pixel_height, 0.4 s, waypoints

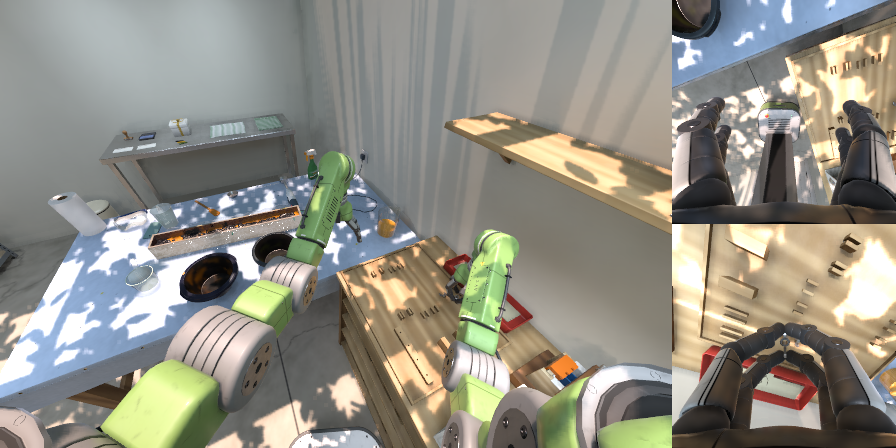R 409 690 381, -1 100 1, -74 -1 67, 0, tips 18 -5 147, 18 8 147, -18 8 146, -18 -6 146. L 2 544 519, 0 100 0, 100 0 6, 126, tips 18 74 147, 18 -74 147, -18 -74 147, -18 74 147. Base. Camera 837, 0 69 73, 100 0 0

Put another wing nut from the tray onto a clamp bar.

R489307179499467499501t500510495i500484493m500486494r500513494 L336235293500500500500 B500500500
